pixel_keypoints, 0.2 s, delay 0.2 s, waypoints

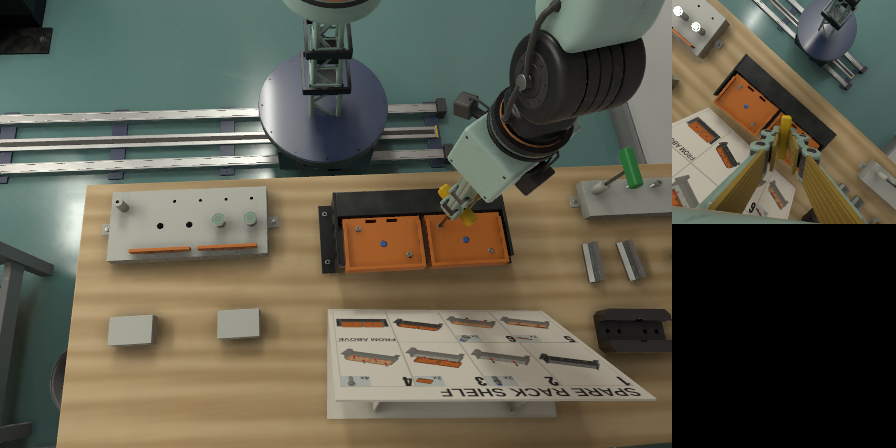R 203 -35 741, -5 32 95, 79 -56 23, 17. Base. Camera 871, 6 -32 -94

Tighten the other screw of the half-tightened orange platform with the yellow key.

R649419500615466505628467495 B500500500
